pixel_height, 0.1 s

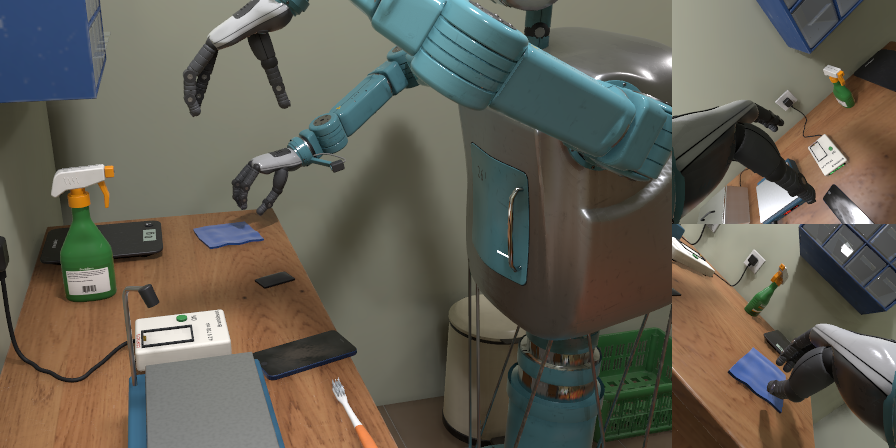R -169 490 1377, -41 89 -21, -78 -46 -42, 26, tips 15 26 125, 21 67 125, 4 67 125. L -127 191 943, 0 100 0, 97 0 25, 96, tips 15 12 123, 21 -106 124, 4 -106 125. Camera 548, 0 36 93, 100 0 0

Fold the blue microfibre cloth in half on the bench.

R254199068505499491499t500500500i500500500m500499501 L239101357
